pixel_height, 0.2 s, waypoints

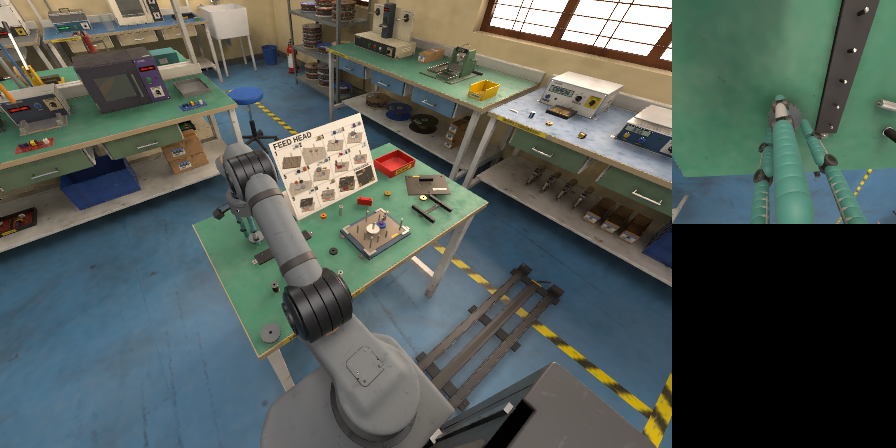R -286 732 643, 0 100 0, 99 0 -15, 53. Base. Camera 762, 0 72 69, 100 0 0

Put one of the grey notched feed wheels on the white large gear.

R265230050499496500491 B500500500
